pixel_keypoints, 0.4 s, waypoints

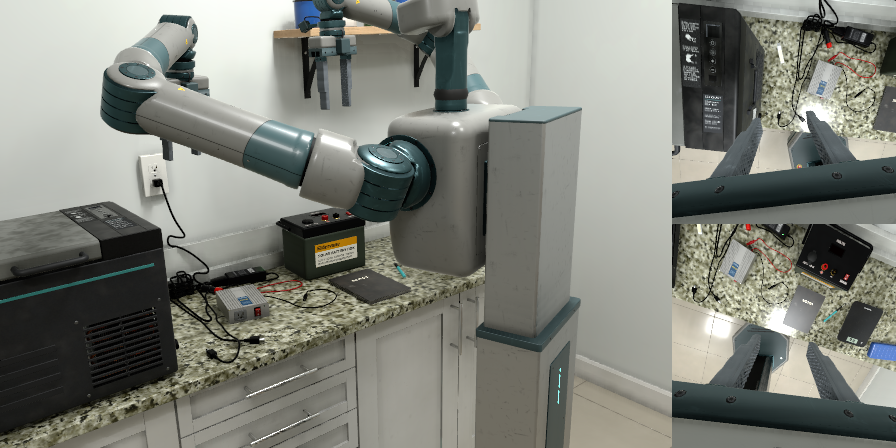R 0 -310 1611, 6 96 27, 67 -24 70, 71. L -347 -163 1417, -4 94 34, 63 -24 74, 67. Base. Camera 694, -4 -96 -28

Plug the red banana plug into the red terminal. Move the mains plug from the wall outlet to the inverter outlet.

R471342512465414519485409497 L344354591351413596328419616 B500500500
